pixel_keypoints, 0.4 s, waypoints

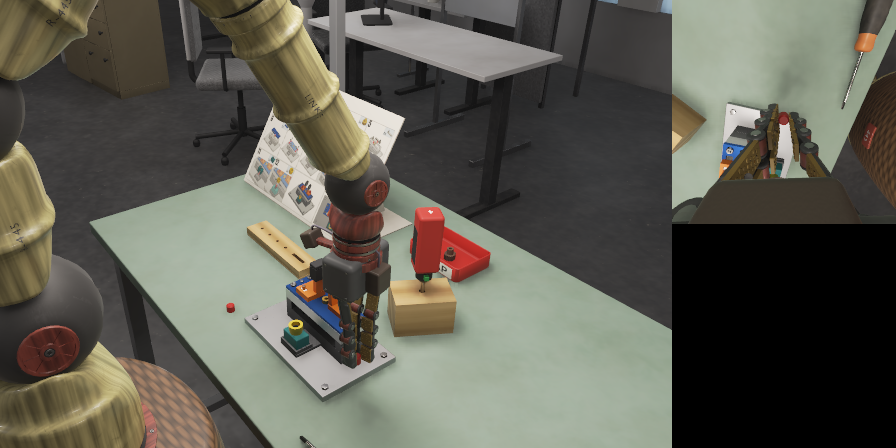R 28 187 938, 1 86 50, -61 40 -69, 13. Camera 735, 0 -86 -51

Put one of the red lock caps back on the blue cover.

R523437550525535544517547548
